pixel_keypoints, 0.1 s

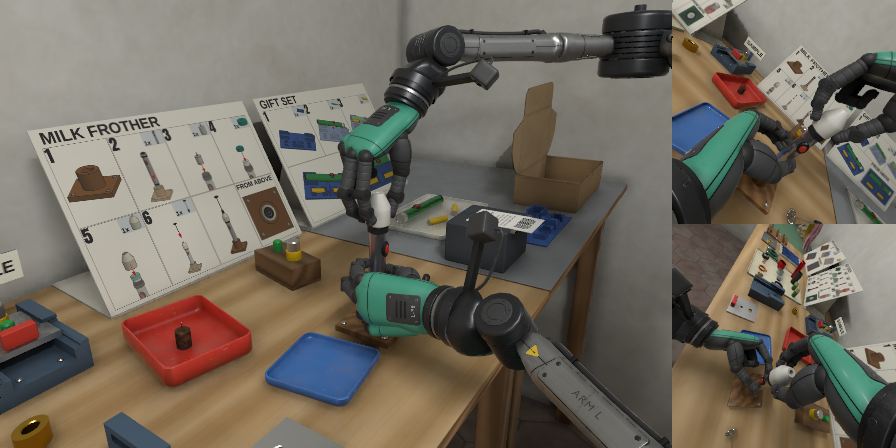R 54 -17 666, 2 94 34, -82 21 -53, 24, tips 15 26 124, 24 65 125, 6 66 125, -11 43 56, -22 42 51. L 54 63 688, -6 -17 98, 100 -4 5, 17, tips 15 -29 124, 25 -60 126, 7 -61 125, -10 -43 56, -22 -41 51. Base. Camera 383, -2 -94 -34

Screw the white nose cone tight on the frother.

R542341500551477491531482509t503520495i499492498m500491497r500500500l500500500 L554610500547567500531568501t501481495i497512496m499508496r500501500l501501501
